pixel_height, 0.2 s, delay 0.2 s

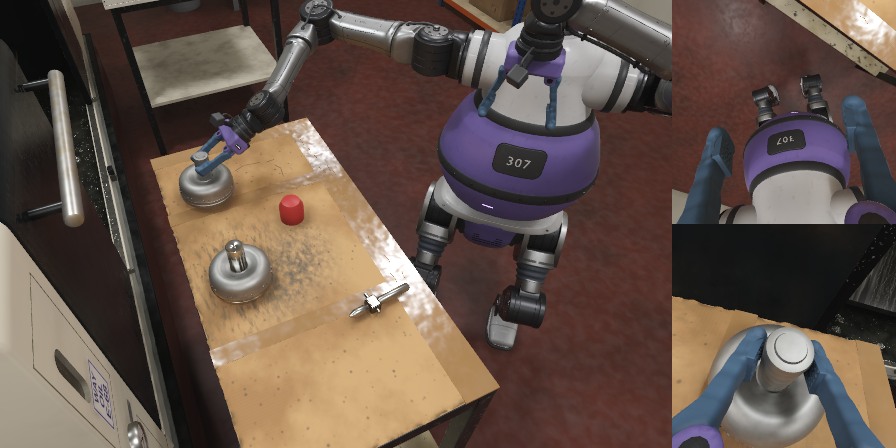R -336 772 913, -79 50 -36, -42 0 91, 33. L 315 497 716, 0 100 0, -94 0 35, 100. Camera 870, 0 74 68, 100 1 0

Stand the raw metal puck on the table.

R200163098500500500467 L516113373500500500500
